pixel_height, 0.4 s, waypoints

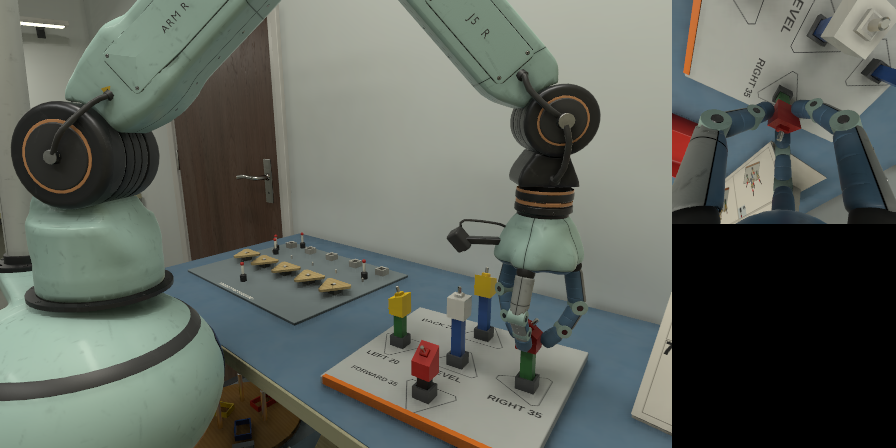R 225 261 485, -3 100 1, 66 1 75, 22, tips 0 -20 146, 17 8 147, -17 8 147. Base. Camera 348, -1 23 97, 100 4 0

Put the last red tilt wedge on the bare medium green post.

R529334084500500500486t500502500i490498496m510499496
